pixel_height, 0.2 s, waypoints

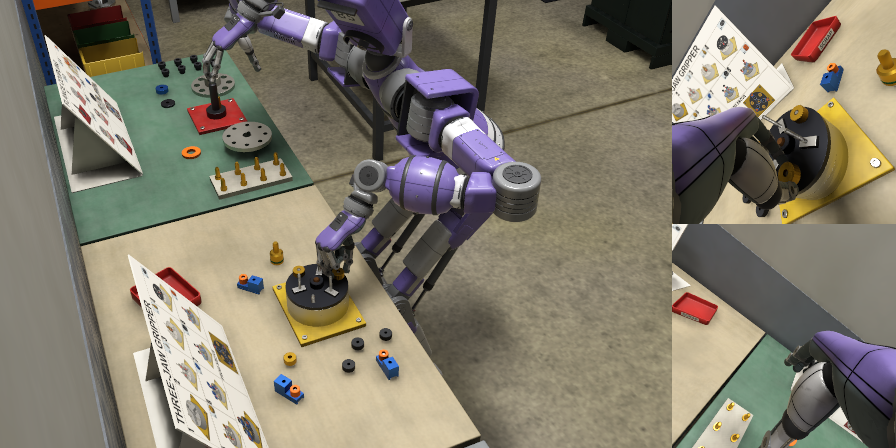R -266 880 1647, 0 100 0, -90 0 -43, 96, tips 15 -12 123, 21 106 124, 4 106 125, -13 107 122. L -21 1118 1194, 12 97 -21, 88 0 48, 10, tips 14 -29 124, 15 -65 125, 7 -44 63, -10 -42 57. Base. Camera 1211, -1 64 77, 100 2 0

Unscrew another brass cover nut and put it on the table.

R233072331 L336270093500443500490t504482494i503519494m500500500r500500500 B500500500
